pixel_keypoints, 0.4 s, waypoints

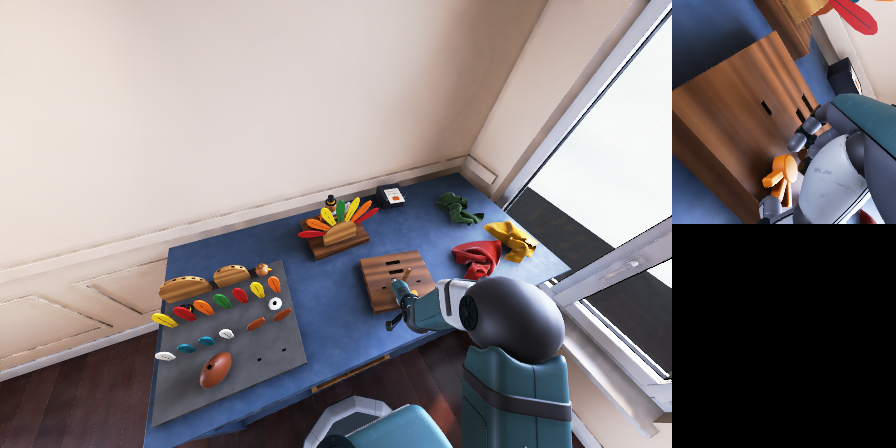R 240 274 837, 26 52 82, -19 -80 57, 31, tips 15 15 110, 16 79 109, 6 44 73. Base. Head 70 50. Camera 855, 0 -64 -77

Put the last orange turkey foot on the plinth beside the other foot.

R565588462568615462562590471t501494502i500501500m500500500 B500500499 E499500
